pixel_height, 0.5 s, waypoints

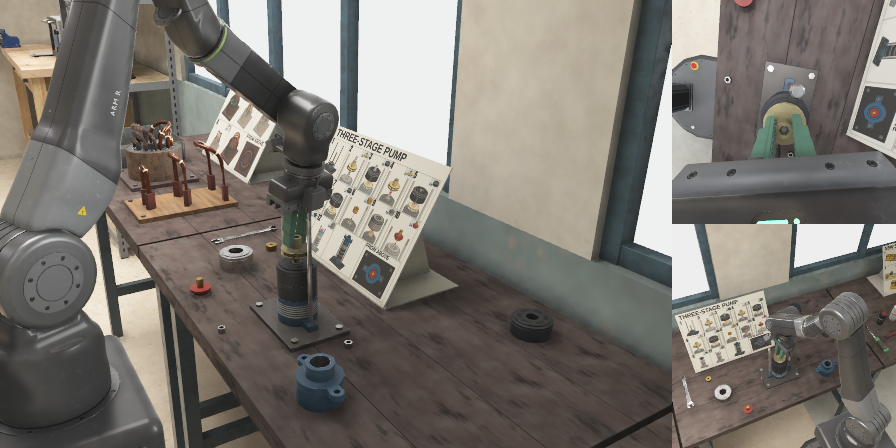R -73 436 1032, -14 98 13, 70 0 71, 19. Base. Camera 606, 0 37 93, 100 0 0

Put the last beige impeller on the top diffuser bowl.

R294244155500500500482 B500500500
